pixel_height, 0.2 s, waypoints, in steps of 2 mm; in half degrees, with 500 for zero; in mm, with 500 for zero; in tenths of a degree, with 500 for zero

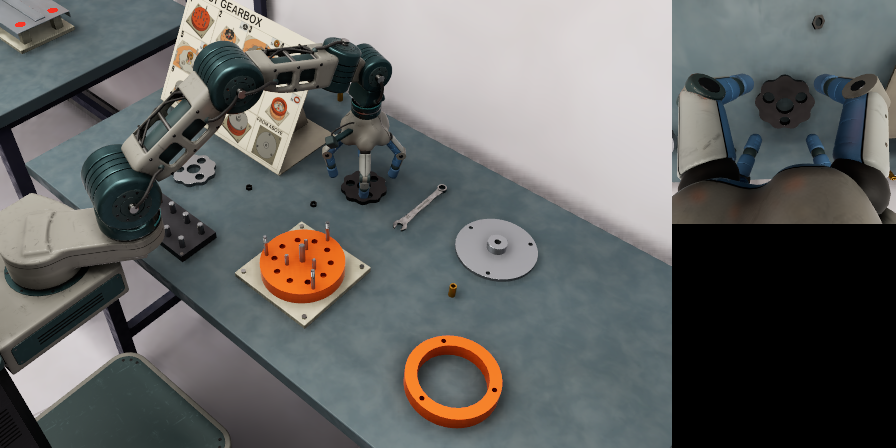R 62 1047 1166, -1 100 -1, 1 1 100, 107, tips 0 -63 157, 63 0 158, 0 63 158, -63 0 158. Base. Camera 1966, 0 72 69, 100 0 0

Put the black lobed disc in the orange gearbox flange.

R364170458500500499501t500501500i501500500m500501500r499500500
